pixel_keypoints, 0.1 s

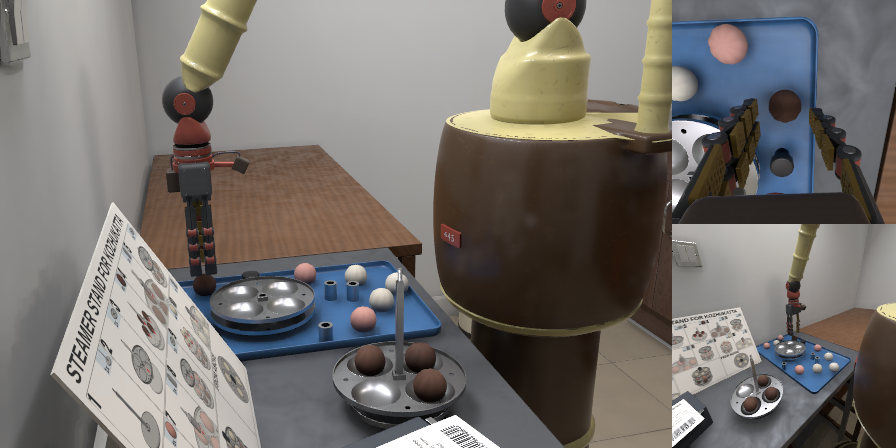R -238 60 1170, 2 95 31, -23 -30 93, 54. Camera 490, -2 -95 -31

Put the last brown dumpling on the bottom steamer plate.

R361463505368569504367548504
